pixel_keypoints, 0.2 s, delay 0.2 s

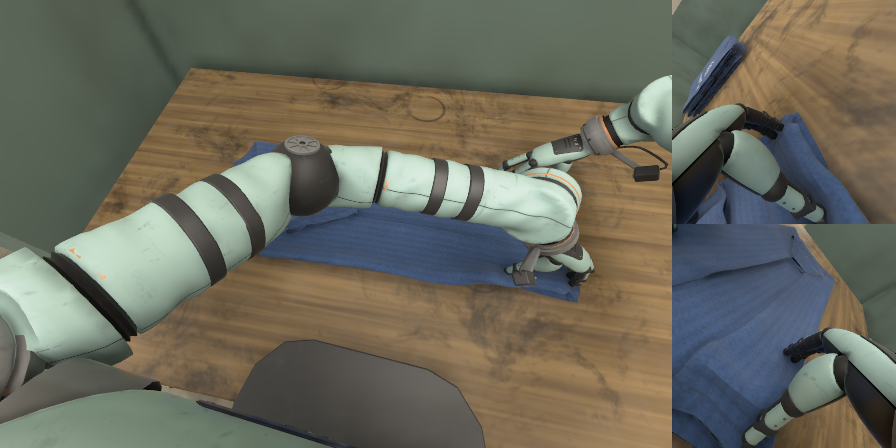R 379 -82 583, 4 48 88, -98 -14 12, 81, tips 12 -10 103, 18 88 105, 3 90 105. L 345 85 495, 4 48 88, -98 -13 12, 81, tips 12 10 103, 18 -89 104, 3 -89 106. Base. Head 14 52. Camera 511, -4 -48 -88

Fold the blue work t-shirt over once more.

R726373508t500500500i500501499m500499500 L752532510673568507732581509t500500500i500501500m500500500 B500500500 E500500
